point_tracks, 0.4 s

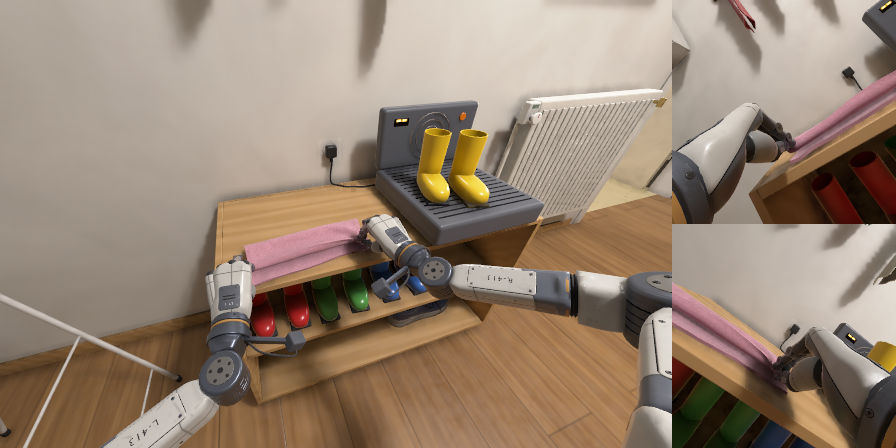R 67 35 640, -34 17 92, -33 -94 5, 0, tips 14 38 125, 24 49 125, 6 51 126, -10 43 56, -22 42 51. L -189 98 552, -19 -8 98, 11 99 10, 0, tips 15 -50 123, 24 -47 125, 6 -49 126, -10 -43 56, -22 -42 51. Head -19 36. Camera 429, 0 -81 -59
0: (388.0, 230.0, 0.529)
1: (363.5, 240.9, 0.639)
2: (360.7, 233.3, 0.640)
3: (0.014, 0.038, 0.125)
4: (0.024, 0.049, 0.125)
5: (0.006, 0.051, 0.126)
6: (-0.010, 0.043, 0.056)
7: (-0.022, 0.042, 0.051)
10: (235.5, 287.3, 0.435)
11: (246.6, 273.6, 0.553)
12: (245.3, 264.5, 0.551)
13: (0.015, -0.050, 0.123)
14: (0.024, -0.047, 0.125)
15: (0.006, -0.049, 0.126)
16: (-0.010, -0.043, 0.056)
17: (-0.022, -0.042, 0.051)
head: (-0.327, 0.627)

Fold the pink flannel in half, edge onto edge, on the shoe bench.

0: (391.0, 230.3, 0.526)
1: (365.8, 241.3, 0.636)
2: (363.1, 233.5, 0.637)
3: (0.016, 0.034, 0.124)
4: (0.025, 0.060, 0.126)
5: (0.006, 0.061, 0.125)
6: (-0.010, 0.041, 0.064)
7: (-0.021, 0.040, 0.057)
10: (237.7, 288.4, 0.431)
11: (248.4, 274.4, 0.550)
12: (247.0, 265.2, 0.548)
13: (0.015, -0.036, 0.124)
14: (0.024, -0.060, 0.126)
15: (0.006, -0.058, 0.124)
16: (-0.010, -0.042, 0.061)
17: (-0.021, -0.040, 0.056)
